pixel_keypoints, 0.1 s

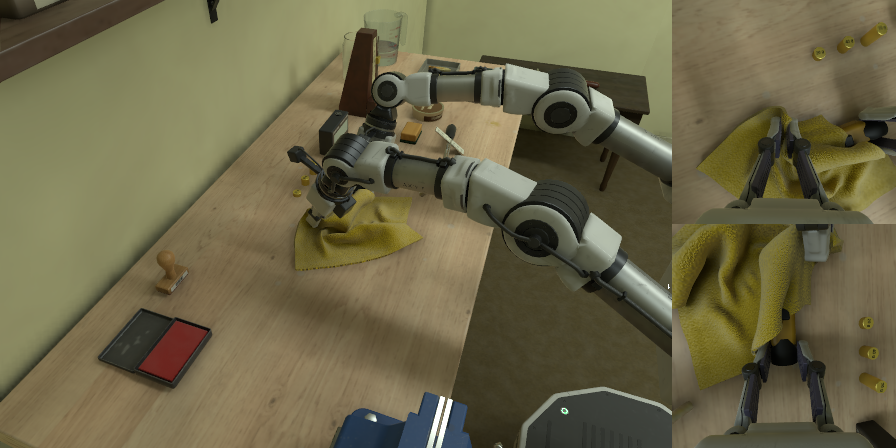R 50 -73 1101, -27 88 38, -91 -37 20, 33. L -39 -13 1021, -27 41 87, 68 -56 47, 6. Camera 687, -2 -76 -65

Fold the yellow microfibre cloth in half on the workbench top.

R539369500532453501513443499 L496448495483486493476495496
